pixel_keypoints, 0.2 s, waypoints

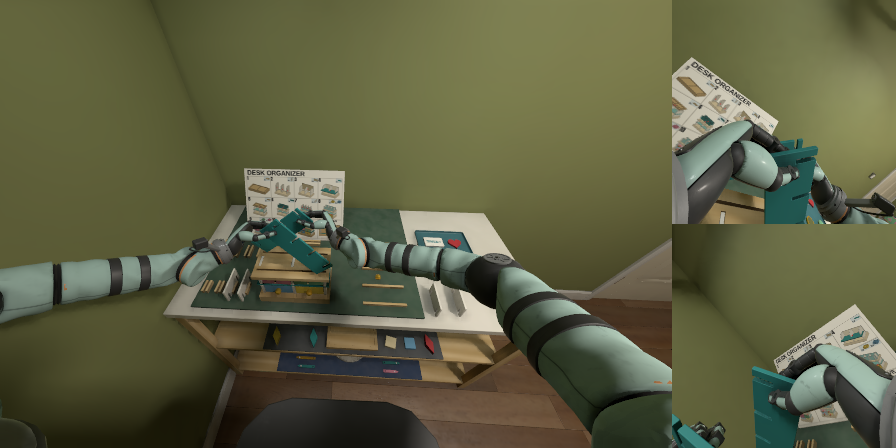R -102 -14 648, -100 -5 5, 7 -72 69, 1, tips 13 32 104, 18 45 105, 3 45 105. L -164 18 585, 100 -3 3, 4 68 -73, 0, tips 13 -33 104, 18 -46 106, 3 -46 105. Base. Camera 1544, 0 -73 -68

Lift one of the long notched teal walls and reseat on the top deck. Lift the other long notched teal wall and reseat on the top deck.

R505496502463494506465490497t501513495i500491496m500495498 L391510499437511504437506494t501487495i499509497m501505497 B500500500
